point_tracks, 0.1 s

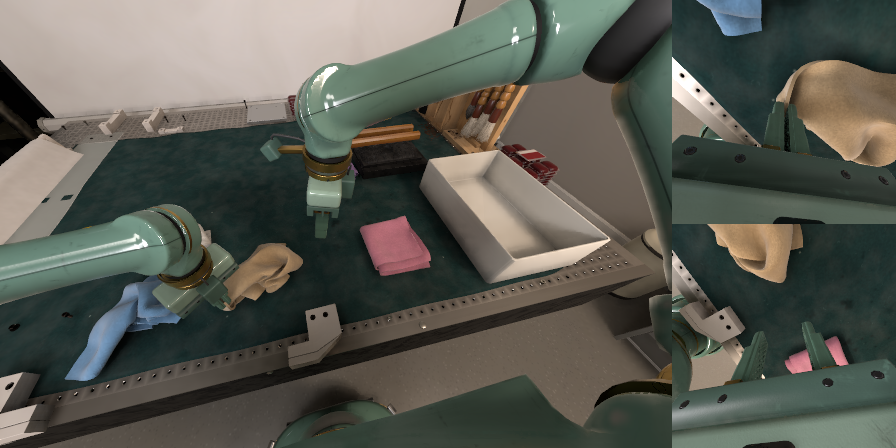R -27 -6 426, -10 64 76, 2 -76 65, 44. L -227 152 445, 0 64 76, 57 -63 53, 3. Base. Camera 1288, 0 -65 -76
0: (325.1, 167.9, 0.335)
1: (319.8, 233.4, 0.406)
2: (321.7, 208.0, 0.447)
10: (191.7, 270.5, 0.354)
11: (225.7, 295.0, 0.451)
12: (216.1, 304.3, 0.439)
base: (0.000, 0.000, 0.000)

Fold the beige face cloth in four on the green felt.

0: (325.2, 168.0, 0.335)
1: (319.8, 233.4, 0.406)
2: (321.7, 208.1, 0.447)
10: (189.9, 269.4, 0.352)
11: (223.9, 294.9, 0.449)
12: (215.3, 303.0, 0.438)
